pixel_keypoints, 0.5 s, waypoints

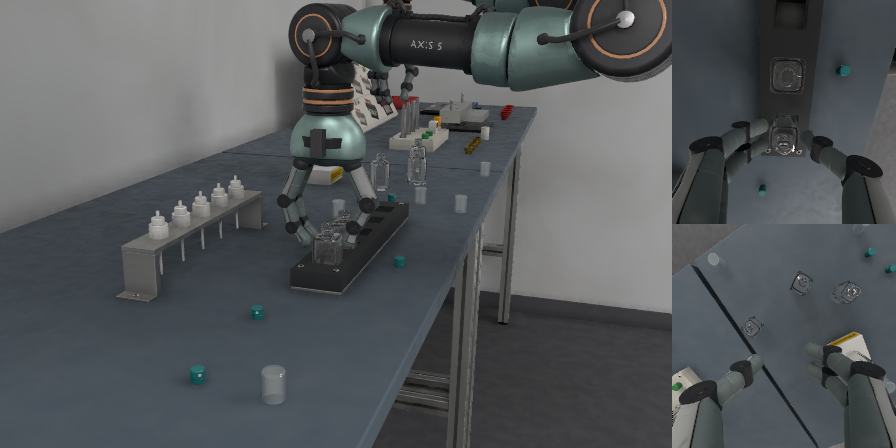R 118 -260 1431, 0 96 28, -70 20 -69, 45, tips 0 -32 145, 12 30 146, -12 30 147. L -10 11 866, -1 96 28, 95 10 -31, 35, tips 0 27 146, 12 -25 147, -12 -25 147. Base. Camera 1164, 0 -96 -28

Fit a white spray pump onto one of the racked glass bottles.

R559215500568305501546308498t500500500i500499500m500500500 L447296494467447500430443489t500497499i500502500m500503500 B500500500
